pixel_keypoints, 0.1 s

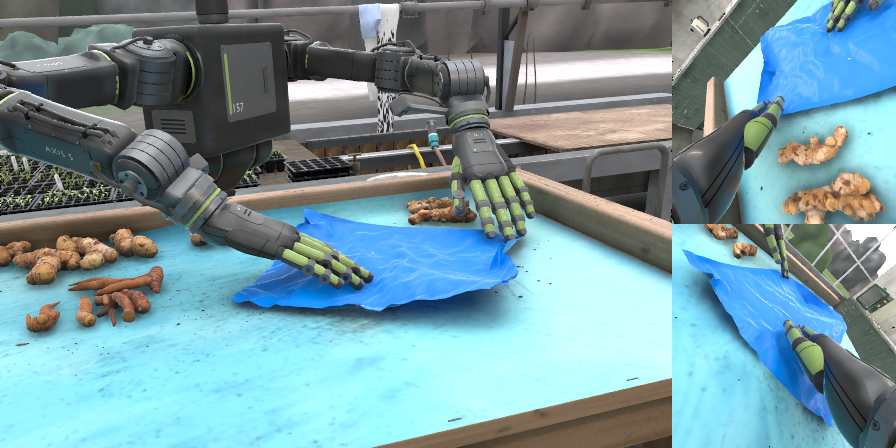R -64 95 717, 20 94 29, 98 -18 -9, 29, tips 56 104 74, 26 141 99, 4 154 102, -17 143 100, -40 123 85. L 204 -1 885, 5 93 35, -16 -34 93, 29, tips 55 -104 74, 26 -142 99, 4 -154 102, -17 -143 100, -39 -123 85. Camera 1181, -5 -95 -31

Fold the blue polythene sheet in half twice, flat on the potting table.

R425479500429621500464613501t500500500i500500500m499496505r500500500 L636379499629488497640503501t500500501i501501501m500500500r500500500l500501501
